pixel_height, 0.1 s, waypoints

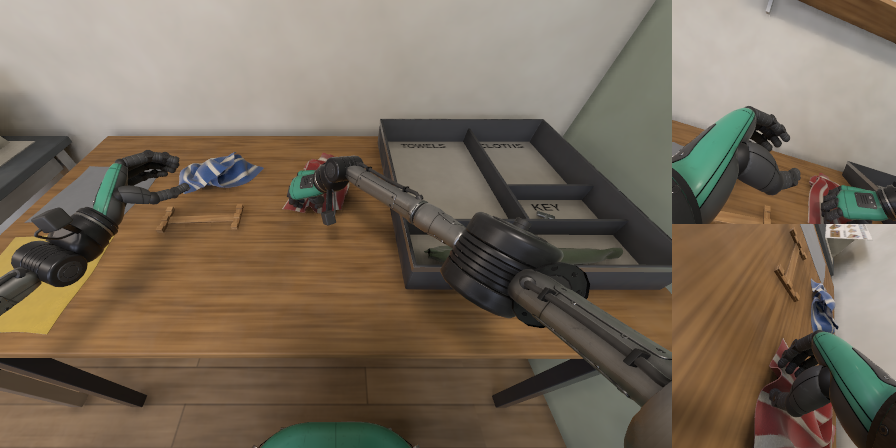R -74 514 537, 7 91 42, -99 0 17, 31, tips 15 24 124, 21 71 125, 4 69 125, -12 70 121, -27 74 110. L -302 316 412, 74 29 61, 43 49 -75, 40, tips 15 -19 125, 21 -74 125, 4 -74 125, -13 -75 121, -27 -77 109. Base. Head 0 43. Camera 535, 0 74 67, 100 0 0

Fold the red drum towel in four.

R308203022499500499488t500506500i500495500m500492500r500492500l500493500 L175174218500501501499t500500500i500501501r500500500l500500500 B500500500 E501500
